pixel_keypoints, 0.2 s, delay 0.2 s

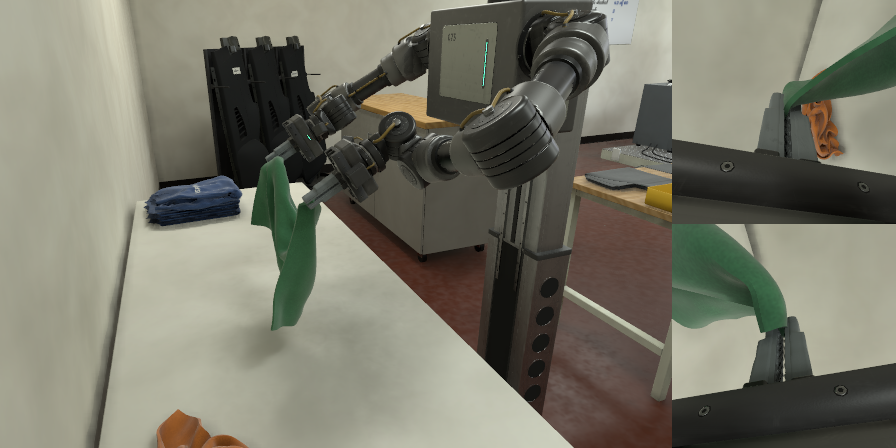R -161 -162 1190, -81 58 -7, -49 -74 -46, 4. L -47 -45 888, -80 59 -8, 49 73 47, 3. Base. Camera 1446, -2 -93 -36

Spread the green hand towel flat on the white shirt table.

R467361516431404514427396517 L519409494470469492466459495 B500500500
